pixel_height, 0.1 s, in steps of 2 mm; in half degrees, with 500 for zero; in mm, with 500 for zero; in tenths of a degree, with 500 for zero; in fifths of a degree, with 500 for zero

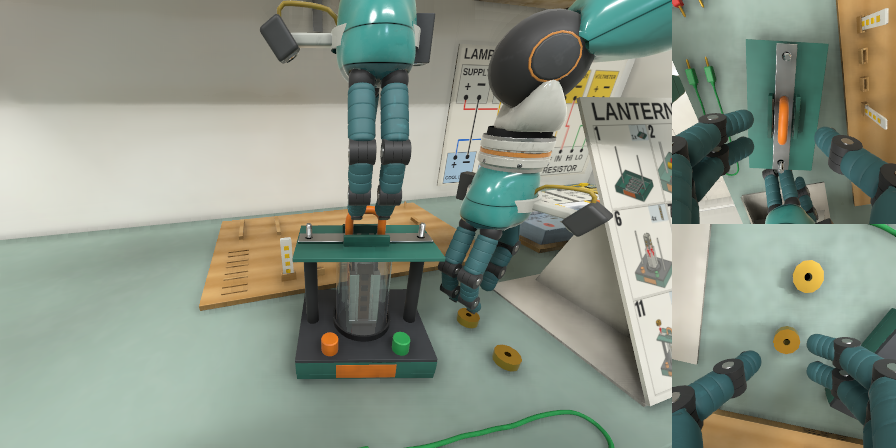R 171 200 264, 0 100 0, -83 0 -56, 34, tips 0 -26 145, 12 25 147, -12 25 146. L 29 73 241, 0 100 0, -1 0 100, 45, tips 0 32 146, 12 -31 147, -12 -31 147. Base. Head -16 24. Camera 1078, 0 41 91, 100 0 0

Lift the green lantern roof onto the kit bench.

R477286439t500501500i500499500m500500500 L365199498500500500499t500499500i500501500m500501500 E500500
